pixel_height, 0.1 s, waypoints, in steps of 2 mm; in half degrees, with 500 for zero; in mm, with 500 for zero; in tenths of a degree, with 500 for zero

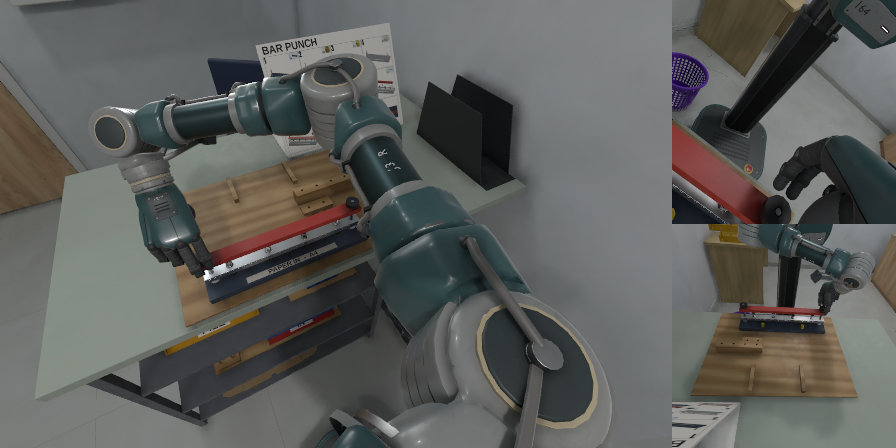R -244 440 303, -1 100 -1, 49 0 -87, 40, tips 15 20 124, 23 74 125, 6 74 125, -10 40 66, -21 39 59. Base. Camera 1350, 0 76 65, 100 0 0

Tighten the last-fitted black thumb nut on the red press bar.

R200254454501467499501t500500500i500500500m500501500r500501499l500500500 B500500500
